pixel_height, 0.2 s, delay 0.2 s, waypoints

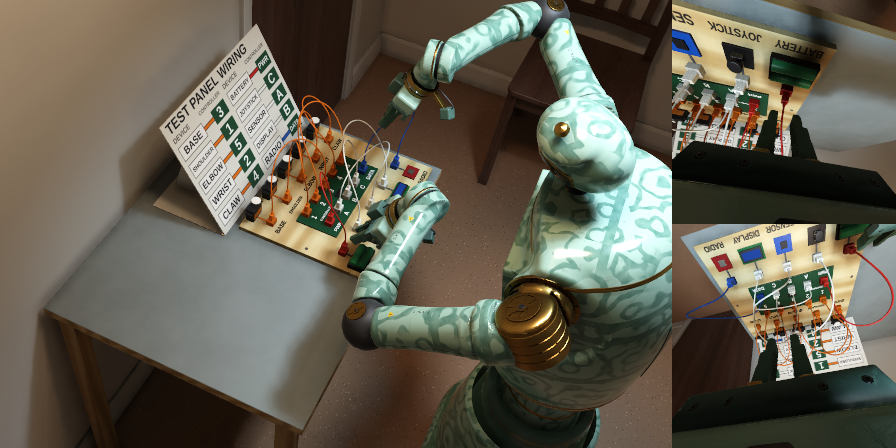R 215 1167 1308, -37 91 17, -42 0 -91, 19. L 169 1338 1119, -55 80 25, -42 0 -91, 19. Base. Camera 1433, 7 76 65, 100 -9 0

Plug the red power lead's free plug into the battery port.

R387111285500500501500 L368201204499500500500 B499500499
